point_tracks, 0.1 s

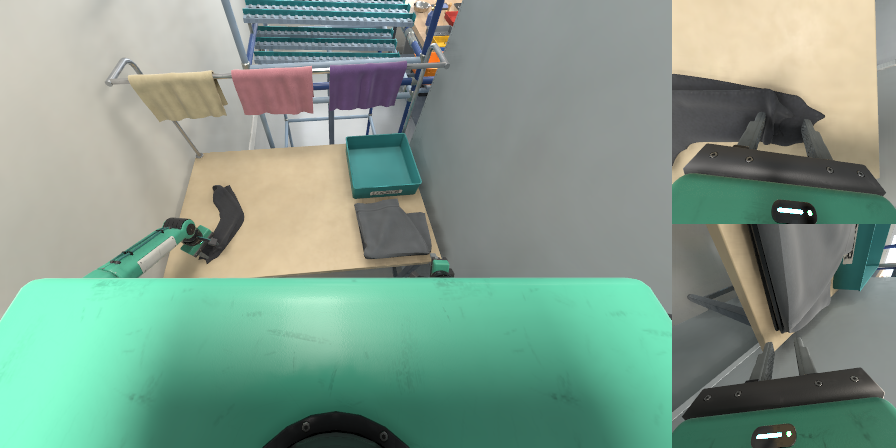R 372 141 862, 18 -34 92, -5 -94 -34, 30. L -529 109 945, 1 45 89, -42 81 -41, 54. Base. Head 0 62. Camera 901, 0 -47 -88
0: (439.4, 277.2, 0.751)
1: (431.1, 265.2, 0.870)
2: (432.4, 253.8, 0.853)
10: (193.4, 237.6, 0.838)
11: (203.9, 256.4, 0.930)
12: (215.3, 241.4, 0.960)
base: (0.000, 0.000, 0.000)
head: (-0.001, 1.082)

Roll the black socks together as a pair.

0: (439.3, 277.0, 0.752)
1: (431.0, 265.0, 0.871)
2: (432.2, 253.6, 0.854)
10: (194.3, 237.4, 0.841)
11: (205.5, 254.9, 0.935)
12: (215.1, 242.3, 0.960)
head: (-0.002, 1.082)
